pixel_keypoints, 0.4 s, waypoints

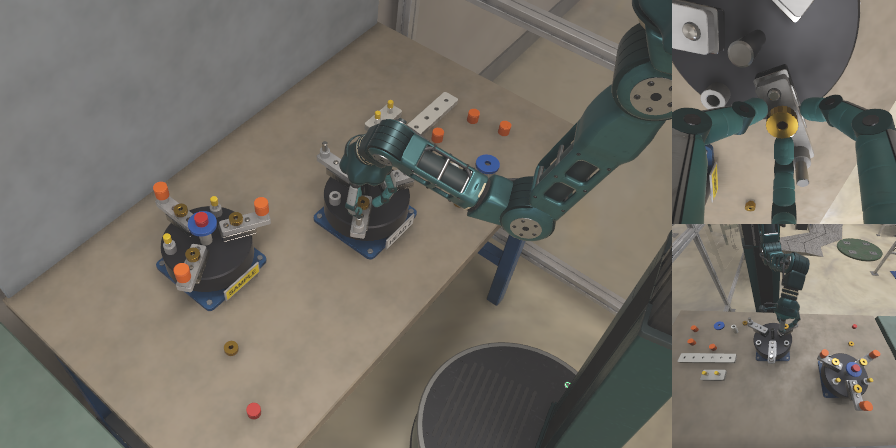R 56 -47 1394, -1 60 80, 50 69 -52, 33, tips 0 -25 152, 21 12 152, -21 12 152. Camera 1221, 1 -60 -80

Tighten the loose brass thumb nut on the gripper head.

R529404500521454498533474502t500506500i495497500m504497500
